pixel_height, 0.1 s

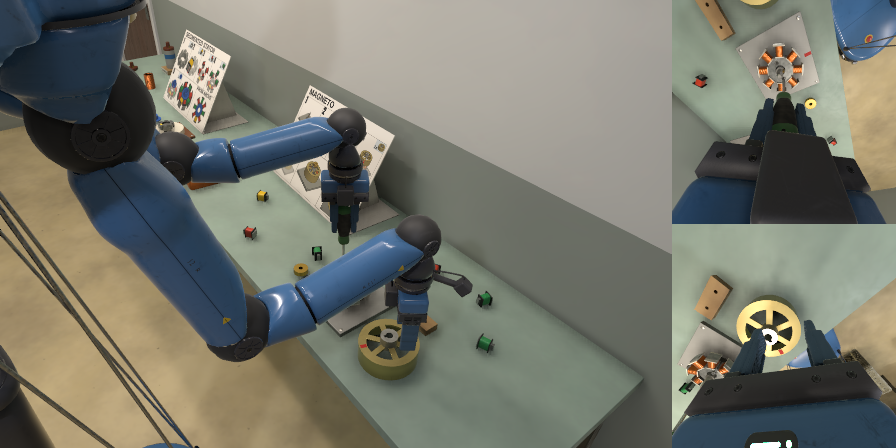R 138 723 651, 0 100 -1, -2 -1 -100, 55. L 21 631 866, 0 100 0, -100 0 -2, 30. Base. Camera 836, 0 59 81, 100 -1 0

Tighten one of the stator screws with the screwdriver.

R405330113 L342225202500555499470 B500500500
